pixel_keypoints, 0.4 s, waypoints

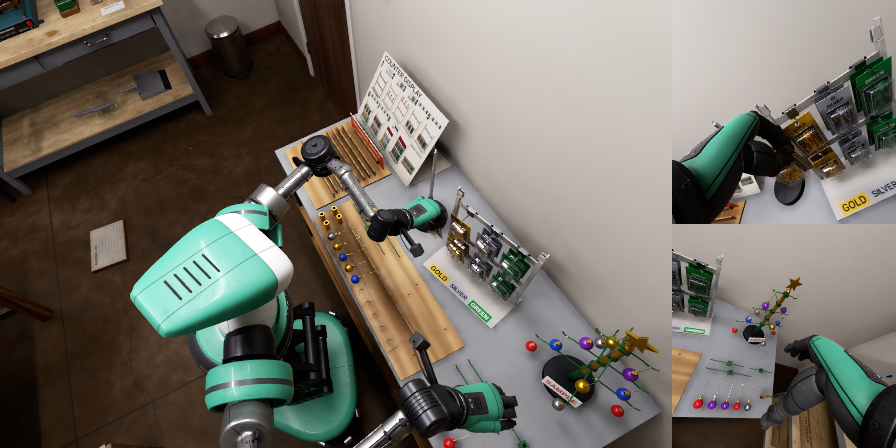R 254 335 779, 13 50 86, 98 -17 -5, 96, tips 15 -12 123, 21 106 124, 4 106 125, -13 107 122, -28 104 102. L 277 3 1146, 45 33 83, -70 71 10, 0, tips 15 -42 124, 23 -53 125, 6 -53 125, -10 -42 56, -22 -42 51. Base. Camera 1301, -13 -50 -86

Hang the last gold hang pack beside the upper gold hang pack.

R644752499603772500664758500 L607492475616517477621509477t501487495i499506498m500505497r500500500l500500500 B500500500
